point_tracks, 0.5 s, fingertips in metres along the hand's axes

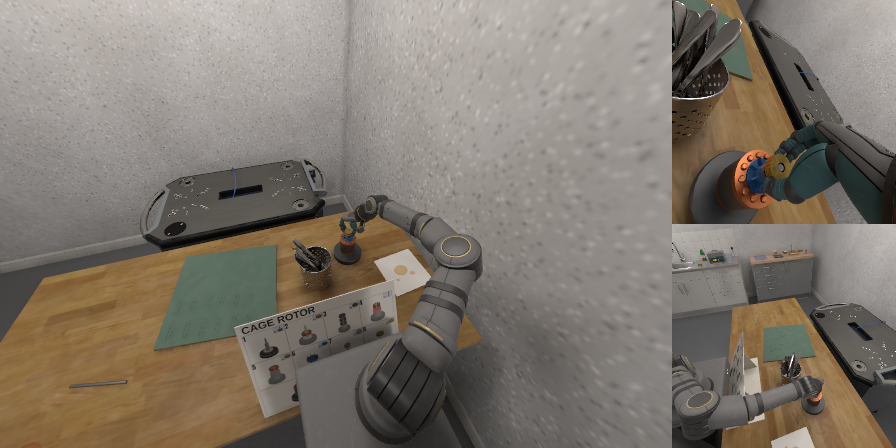R 51 31 913, 2 71 70, -75 -45 48, 25, tips 13 20 104, 20 58 105, 5 58 104. Base. Camera 816, 0 -71 -71
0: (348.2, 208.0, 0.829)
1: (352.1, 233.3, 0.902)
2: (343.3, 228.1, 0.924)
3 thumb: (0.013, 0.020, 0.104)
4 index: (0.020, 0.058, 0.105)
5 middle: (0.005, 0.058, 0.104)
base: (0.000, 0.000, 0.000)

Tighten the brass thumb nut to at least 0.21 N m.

0: (348.6, 208.4, 0.828)
1: (346.9, 232.9, 0.905)
2: (348.1, 229.0, 0.920)
3 thumb: (0.016, 0.039, 0.100)
4 index: (0.019, 0.050, 0.103)
5 middle: (0.005, 0.050, 0.102)
